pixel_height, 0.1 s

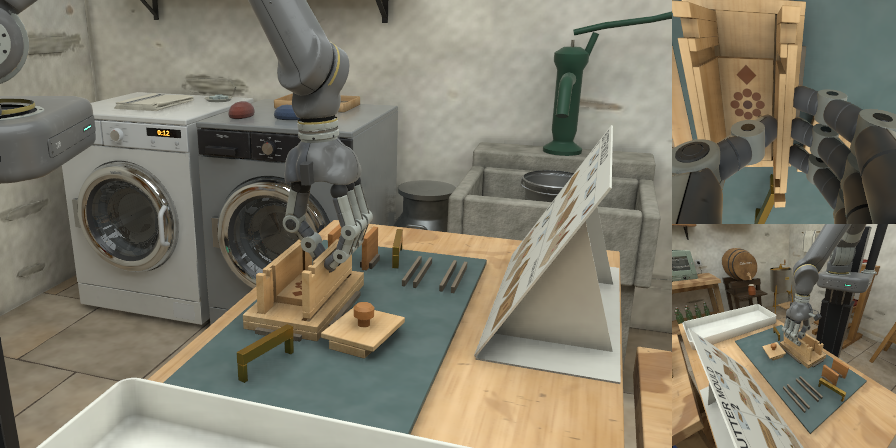R -14 392 1029, 7 100 -3, 94 -8 -34, 6, tips 0 -16 176, 30 13 178, 0 13 178, -30 14 178. Base. Camera 502, 0 32 95, 100 1 0

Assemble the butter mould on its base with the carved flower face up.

R327250108500500499494t500519492i500491496m500491496r500490496 B500500500
